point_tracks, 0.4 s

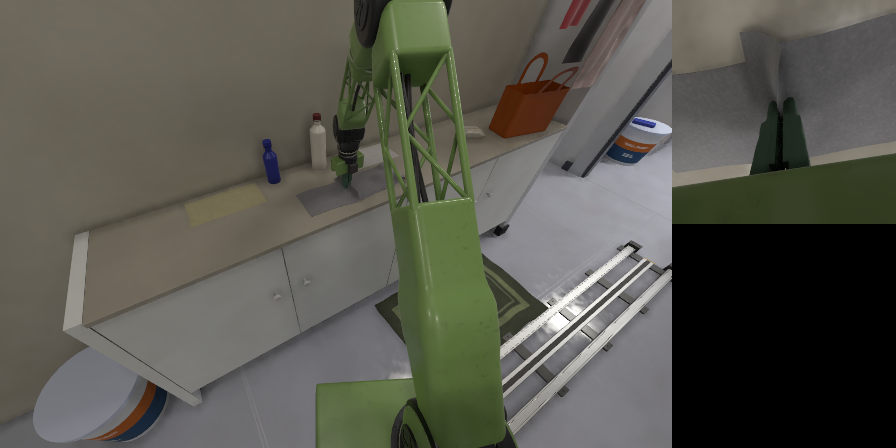R 41 -139 1041, 1 70 71, 85 -38 36, 3. Base. Camera 647, 0 -70 -72
0: (346.5, 159.8, 0.956)
1: (343.3, 187.8, 1.037)
2: (348.2, 185.9, 1.045)
base: (0.000, 0.000, 0.000)

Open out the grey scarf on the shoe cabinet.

0: (347.6, 157.8, 0.952)
1: (344.7, 186.0, 1.034)
2: (349.0, 184.3, 1.041)
